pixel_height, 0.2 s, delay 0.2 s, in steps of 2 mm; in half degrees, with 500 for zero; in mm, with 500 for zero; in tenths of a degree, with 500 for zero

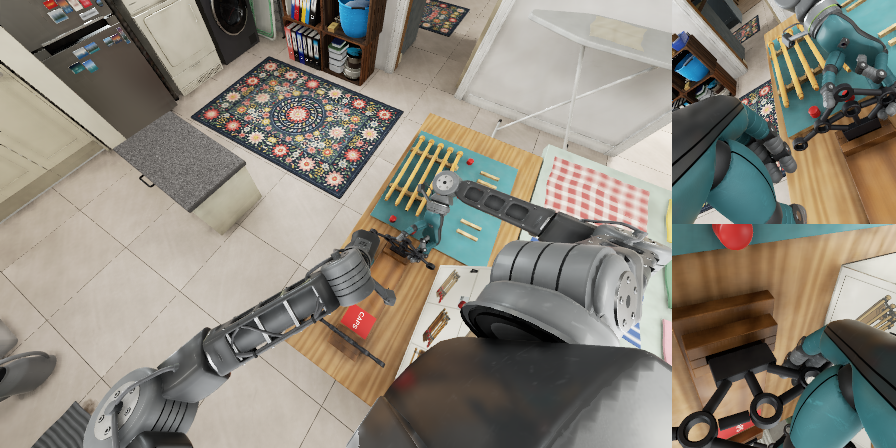R 222 666 225, -79 22 -57, 54 69 -48, 76, tips 15 0 125, 24 91 125, 7 92 126, -10 43 56. L 74 574 169, 0 100 0, -39 0 -92, 28, tips 15 -25 125, 24 -68 125, 6 -68 125, -10 -40 66. Base. Camera 1638, 0 91 42, 100 0 0

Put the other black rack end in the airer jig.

R406248485500499500485t500520500i499485500m499496500r500500500 L363256532500500500501t500500500i500500500m500501500r500500500 B500500500
